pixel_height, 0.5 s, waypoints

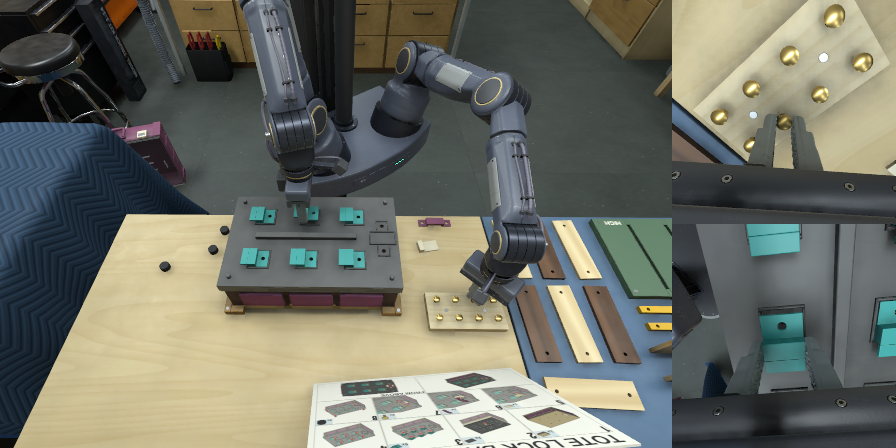R -81 609 488, 0 100 0, -2 0 -100, 39. L 317 729 323, 0 100 0, -69 0 72, 14. Base. Camera 770, -1 81 59, 100 1 0

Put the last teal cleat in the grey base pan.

R303212147500500500490 L475296041500500500495 B500500500
